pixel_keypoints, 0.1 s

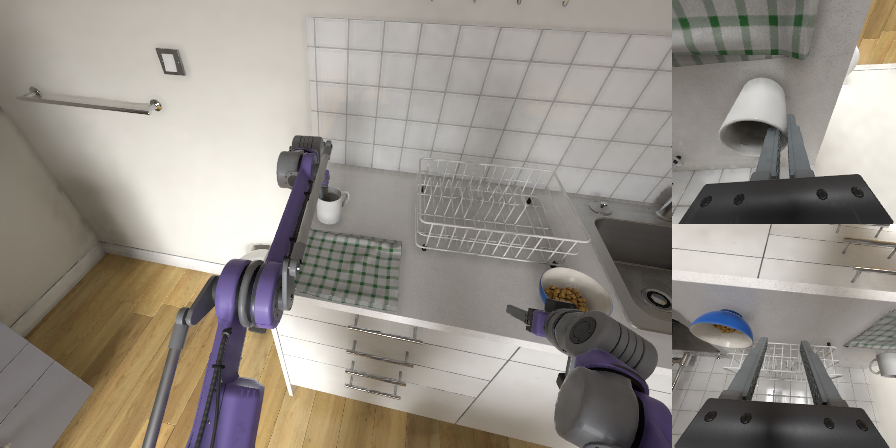R 383 178 651, 15 9 99, -98 -15 16, 48. L -54 -77 1007, 6 43 90, -99 -12 12, 8. Camera 707, 0 -72 -69

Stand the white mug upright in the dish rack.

R720651499 L477425492479458492485459494
